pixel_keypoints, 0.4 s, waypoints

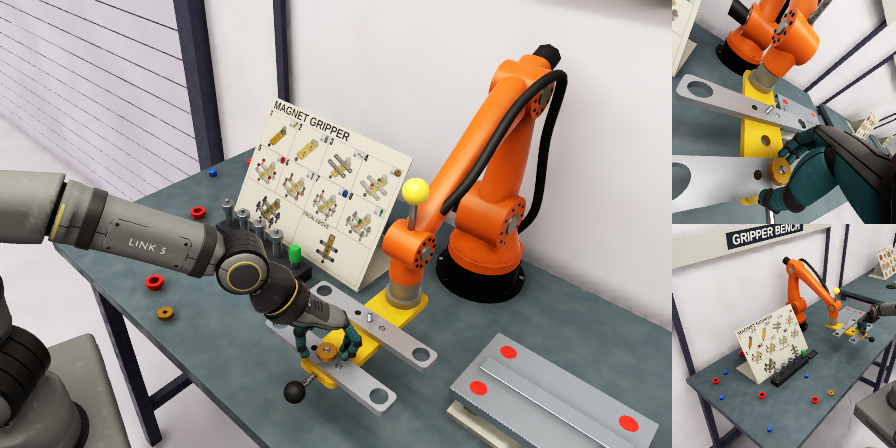R -17 187 785, -2 81 59, 100 -3 8, 44, tips 13 11 104, 18 68 105, 3 68 105. Base. Camera 782, 1 -80 -60

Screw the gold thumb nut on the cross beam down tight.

R490597499473706477505667521t500499500i500500500m500501500 B500500500
